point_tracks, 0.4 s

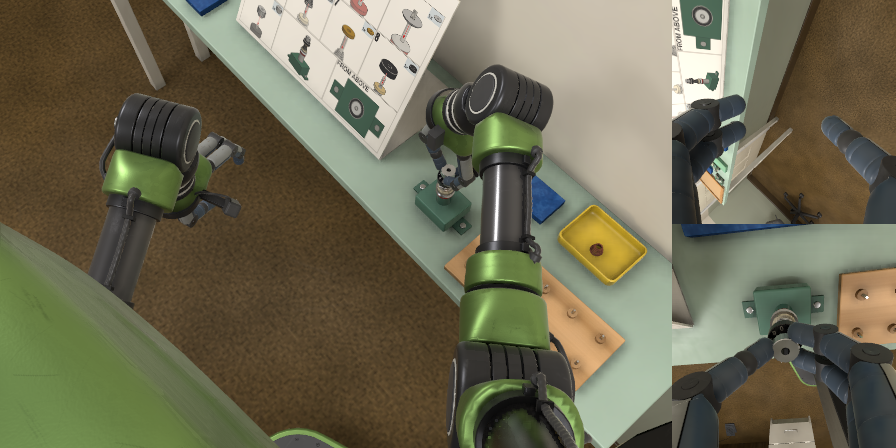R 166 -81 998, 6 46 89, 64 66 -39, 10, tips 0 -15 144, 12 12 145, -12 12 145. L -166 -63 960, 25 -12 96, -45 87 22, 60, tips 0 39 146, 12 -38 146, -12 -38 146. Base. Camera 1867, -6 -44 -89
0: (455.1, 120.1, 0.892)
1: (440.3, 161.9, 1.004)
2: (454.8, 174.8, 0.992)
3: (0.000, -0.015, 0.144)
4: (0.012, 0.012, 0.145)
5: (-0.012, 0.012, 0.145)
10: (177.9, 183.9, 0.845)
11: (206.7, 203.1, 0.969)
12: (229.6, 153.5, 0.951)
13: (0.000, 0.039, 0.146)
14: (0.012, -0.038, 0.146)
15: (-0.012, -0.038, 0.146)
base: (0.000, 0.000, 0.000)

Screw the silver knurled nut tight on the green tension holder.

0: (455.5, 120.4, 0.890)
1: (445.0, 158.8, 1.004)
2: (450.3, 176.3, 0.990)
3: (0.000, -0.017, 0.144)
4: (0.012, 0.013, 0.145)
5: (-0.012, 0.013, 0.145)
10: (178.0, 184.2, 0.844)
11: (206.7, 203.3, 0.969)
12: (229.7, 153.5, 0.951)
13: (0.000, 0.040, 0.146)
14: (0.012, -0.039, 0.147)
15: (-0.012, -0.039, 0.147)
